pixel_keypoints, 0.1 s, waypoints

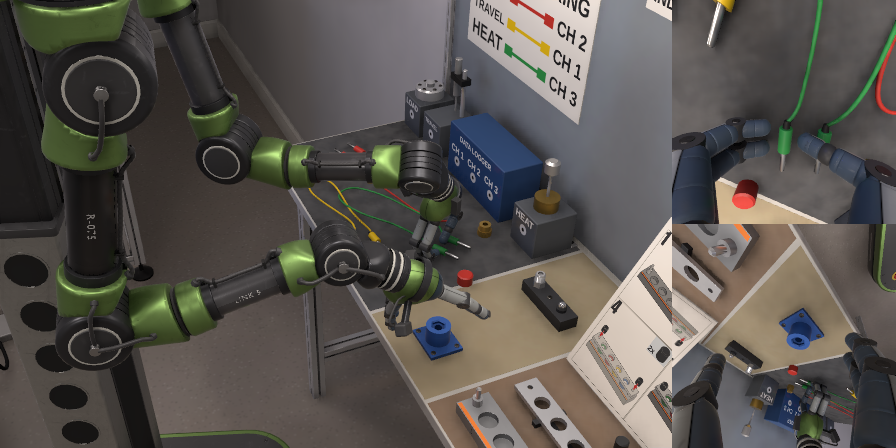R 157 143 1263, 41 49 77, -91 10 41, 126, tips 0 -75 146, 12 74 147, -12 74 147. L 196 48 1557, 2 80 60, 65 -47 60, 26, tips 0 22 130, 12 -21 131, -12 -21 131. Base. Camera 989, -2 -80 -60

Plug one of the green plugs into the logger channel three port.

R573583500643630499555636500m500500500 L603466504607532505591551503t500500499i500500499m500500499 B500499500
